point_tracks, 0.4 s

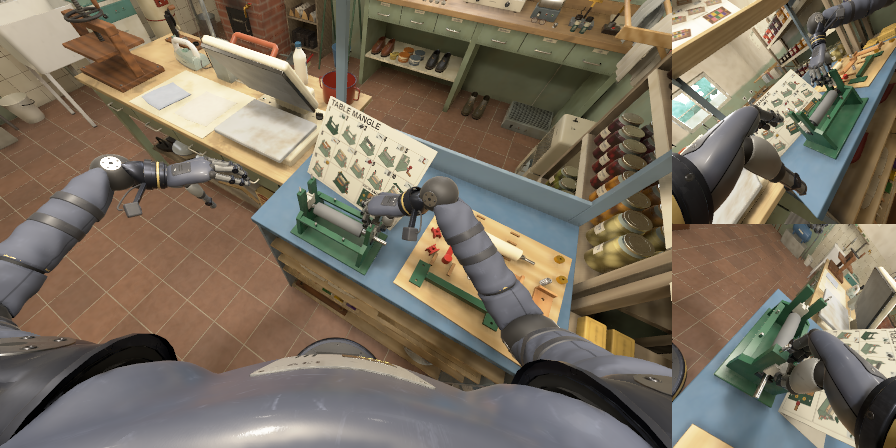R 113 9 679, 1 52 85, -88 -41 26, 19, tips 14 37 125, 23 72 128, 3 71 129, -13 87 121, -31 111 98. L -282 -81 630, 41 34 85, -84 51 20, 96, tips 15 12 123, 21 -106 124, 4 -106 125, -13 -107 122, -28 -104 102. Base. Camera 746, 0 -52 -85
0: (381.8, 200.8, 0.576)
1: (381.4, 229.2, 0.674)
2: (368.7, 223.5, 0.684)
3: (0.014, 0.037, 0.125)
4: (0.023, 0.072, 0.128)
5: (0.003, 0.071, 0.129)
6: (-0.013, 0.087, 0.121)
7: (-0.031, 0.111, 0.098)
10: (184.5, 167.7, 0.528)
11: (211.4, 203.7, 0.642)
12: (244.4, 180.0, 0.618)
13: (0.015, 0.012, 0.123)
14: (0.021, -0.106, 0.124)
15: (0.004, -0.106, 0.125)
16: (-0.013, -0.107, 0.122)
17: (-0.028, -0.104, 0.102)
base: (0.000, 0.000, 0.000)

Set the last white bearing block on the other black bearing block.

0: (380.2, 206.3, 0.595)
1: (377.7, 232.0, 0.695)
2: (370.1, 228.5, 0.701)
3: (0.015, 0.048, 0.121)
4: (0.023, 0.068, 0.128)
5: (0.003, 0.066, 0.127)
6: (-0.012, 0.087, 0.121)
